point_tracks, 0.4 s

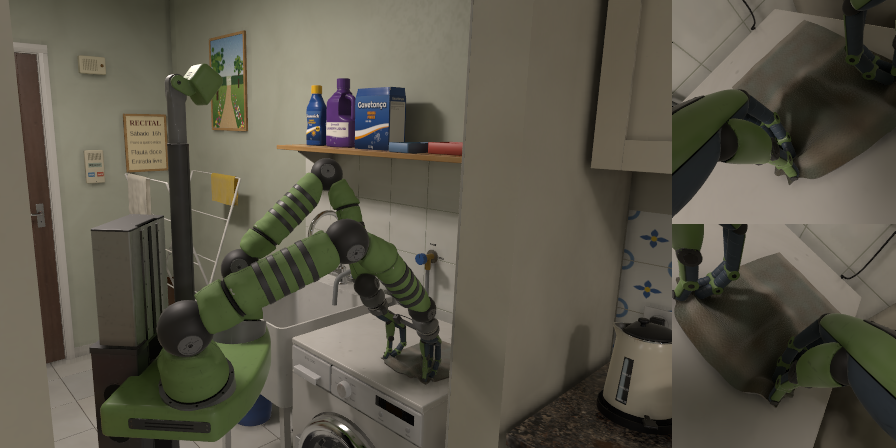R 269 451 1532, -8 99 9, 59 -2 81, 7, tips 15 31 147, 22 52 142, 6 55 142. L 171 422 1673, -13 98 14, -91 -6 -42, 7, tips 15 -31 147, 22 -53 141, 6 -55 142. Camera 750, 1 -98 -19
0: (429.3, 335.3, 1.522)
1: (423.3, 375.8, 1.521)
2: (427.4, 373.3, 1.543)
3: (0.015, 0.031, 0.147)
4: (0.022, 0.052, 0.142)
5: (0.006, 0.055, 0.142)
10: (393.0, 317.5, 1.656)
11: (384.1, 353.0, 1.668)
12: (391.3, 352.6, 1.679)
13: (0.015, -0.031, 0.147)
14: (0.022, -0.053, 0.141)
15: (0.006, -0.055, 0.142)

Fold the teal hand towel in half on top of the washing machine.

0: (429.2, 336.2, 1.522)
1: (423.6, 376.3, 1.525)
2: (426.6, 374.6, 1.541)
3: (0.016, 0.044, 0.146)
4: (0.022, 0.045, 0.140)
5: (0.006, 0.050, 0.142)
10: (392.9, 318.1, 1.657)
11: (384.9, 353.5, 1.670)
12: (390.3, 353.2, 1.678)
13: (0.016, -0.044, 0.146)
14: (0.021, -0.045, 0.141)
15: (0.006, -0.049, 0.141)
